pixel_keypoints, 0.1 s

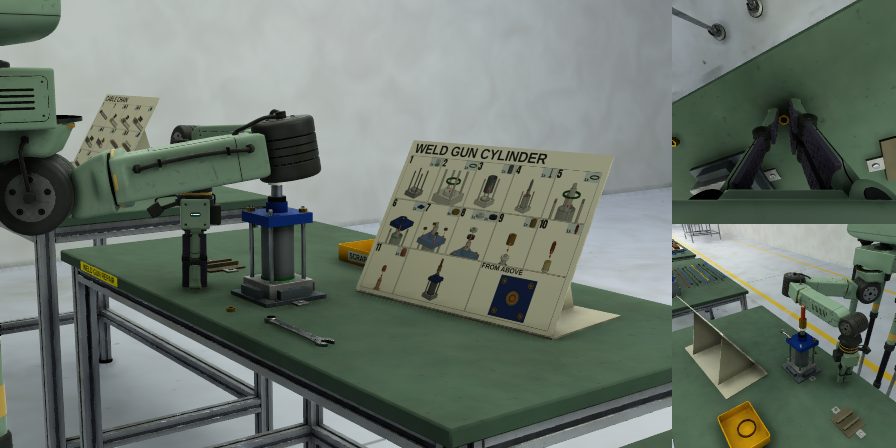R -259 100 1759, -1 100 8, -17 -8 98, 13. Base. Camera 408, 0 -99 -17

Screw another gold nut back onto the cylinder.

R361467498361566500361564497 B500500500
